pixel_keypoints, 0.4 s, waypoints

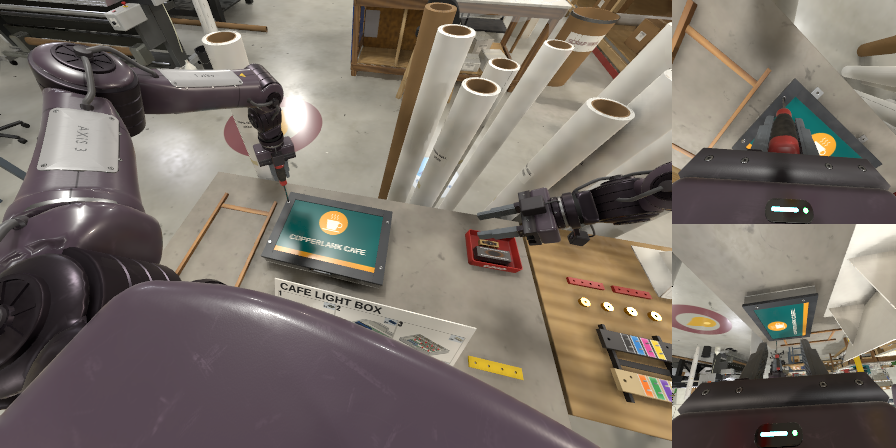R 350 3 530, -67 20 71, -31 80 -52, 47. L -182 -163 745, -1 55 84, 92 -33 22, 29. Base. Head 23 57. Camera 1623, 0 -54 -84

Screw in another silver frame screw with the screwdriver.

R715482501 L437382504448428494443426515 B500500500
